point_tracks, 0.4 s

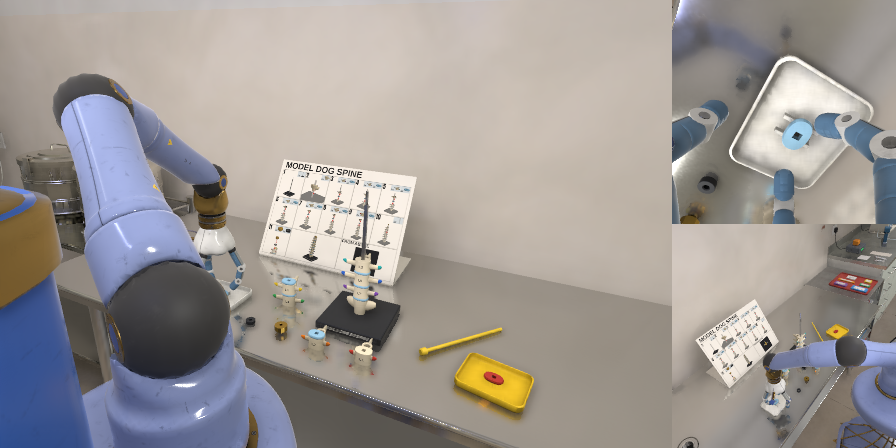R -281 142 961, -4 94 35, 41 -30 86, 69, tips 0 -57 148, 31 18 147, -31 18 147. Base. Camera 525, 4 -94 -35
0: (212.8, 236.1, 0.920)
1: (203.2, 291.6, 0.923)
2: (228.2, 275.3, 1.000)
3: (0.000, -0.057, 0.148)
4: (0.031, 0.018, 0.147)
5: (-0.031, 0.018, 0.147)
base: (0.000, 0.000, 0.000)

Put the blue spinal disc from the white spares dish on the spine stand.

0: (213.2, 237.0, 0.921)
1: (203.5, 292.6, 0.923)
2: (228.9, 276.0, 1.002)
3: (0.000, -0.059, 0.147)
